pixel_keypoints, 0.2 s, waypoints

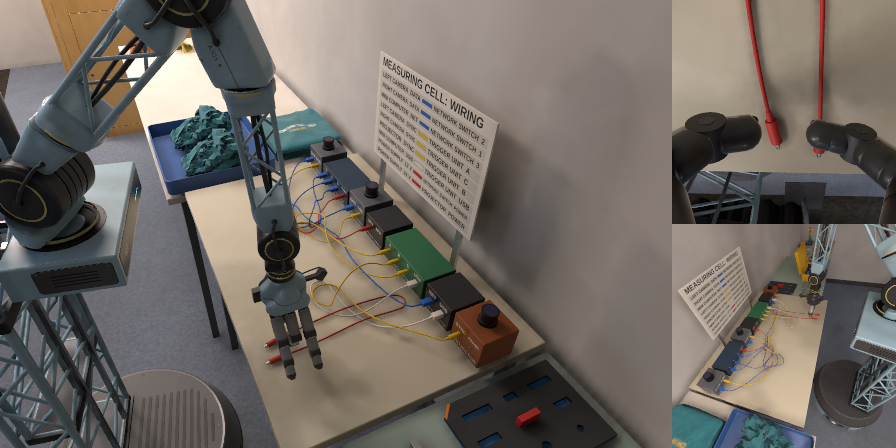R -114 240 1084, -1 78 62, 40 57 -72, 32, tips 0 -29 158, 30 123 159, 0 27 160, -30 125 157. Base. Camera 909, 1 -79 -62

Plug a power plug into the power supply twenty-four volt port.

R446601503447645500453666504t500500500i500502498m500500500
